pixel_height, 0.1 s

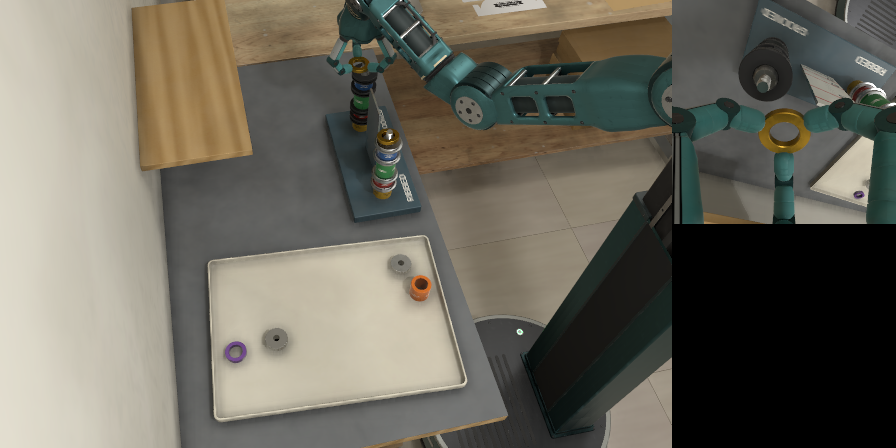R 62 889 994, 0 100 -1, 10 -1 -100, 38, tips 0 -27 136, 24 14 136, -24 14 136. Base. Camera 1124, 1 83 56, 100 -2 0

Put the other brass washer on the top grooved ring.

R364060223501509500485t500505497i491497496m509496496 B500500500
